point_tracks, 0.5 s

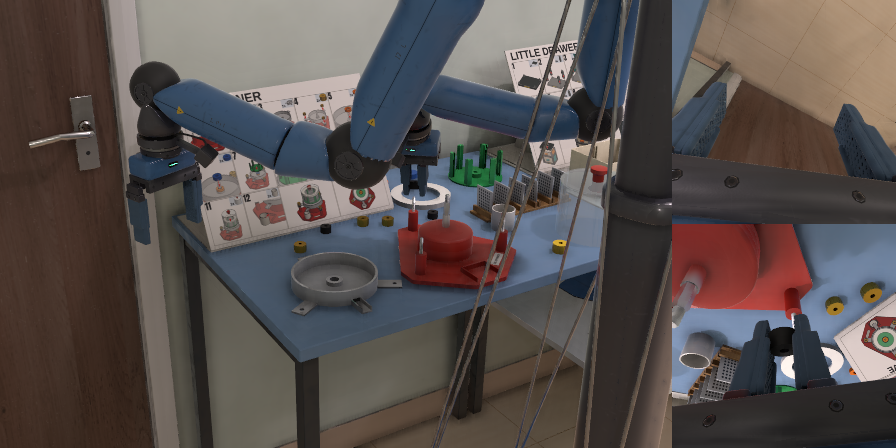R 152 -71 1663, 9 74 66, -97 -9 24, 20. L -266 0 1376, 1 91 42, -65 32 -69, 94. Base. Camera 749, -1 -91 -42
0: (411.9, 135.2, 1.583)
1: (424.4, 186.6, 1.658)
2: (403.9, 185.0, 1.667)
10: (160.8, 151.9, 1.326)
11: (138.7, 235.2, 1.336)
12: (194.8, 212.1, 1.415)
base: (0.000, 0.000, 0.000)

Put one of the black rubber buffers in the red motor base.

0: (405.4, 149.8, 1.620)
1: (418.7, 191.0, 1.709)
2: (408.9, 189.6, 1.716)
10: (160.7, 152.1, 1.326)
11: (138.6, 235.3, 1.336)
12: (194.7, 212.2, 1.415)
